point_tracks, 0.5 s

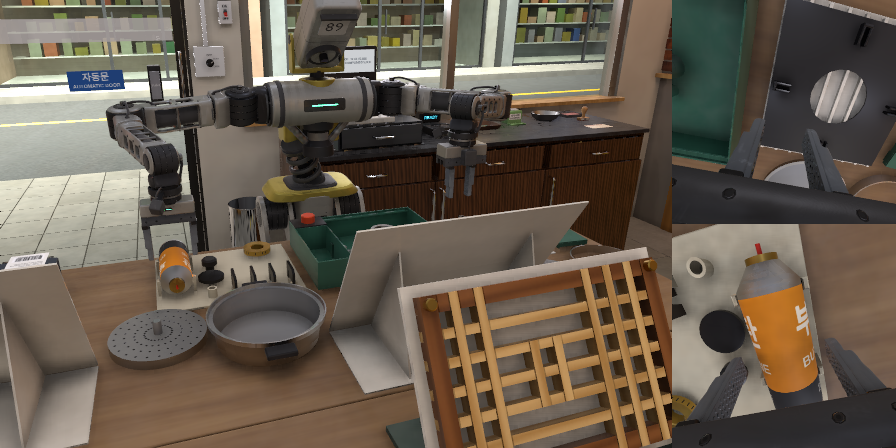R -361 61 1214, 1 93 36, -95 12 -28, 82. L 304 -80 1358, 1 93 36, 95 -12 28, 40. Base. Camera 564, -1 -93 -36
0: (165.6, 198.9, 1.170)
1: (195.6, 247.4, 1.228)
2: (147.9, 253.3, 1.199)
10: (461.1, 142.9, 1.314)
11: (468.3, 189.3, 1.366)
12: (446.8, 191.8, 1.349)
base: (0.000, 0.000, 0.000)

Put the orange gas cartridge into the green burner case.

0: (166.8, 205.3, 1.176)
1: (196.6, 253.1, 1.233)
2: (149.2, 259.2, 1.205)
10: (461.1, 143.0, 1.315)
11: (468.2, 189.4, 1.366)
12: (446.7, 191.9, 1.350)
